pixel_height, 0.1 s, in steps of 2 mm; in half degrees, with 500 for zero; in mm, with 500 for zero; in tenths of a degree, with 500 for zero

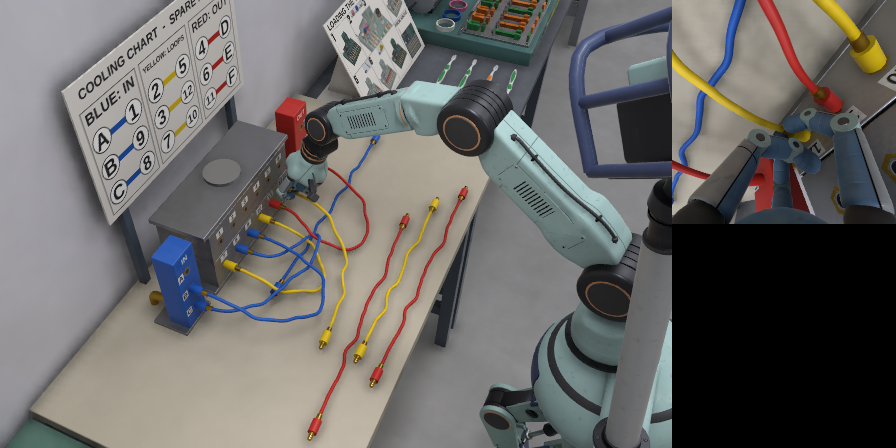R -108 1105 1155, -34 93 13, -87 -36 33, 17, tips 0 29 102, 10 3 132, -10 2 133. Base. Camera 2014, -1 72 69, 100 1 0

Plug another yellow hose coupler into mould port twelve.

R293195454500500500523t500500500i517512509m484513509 B500500500
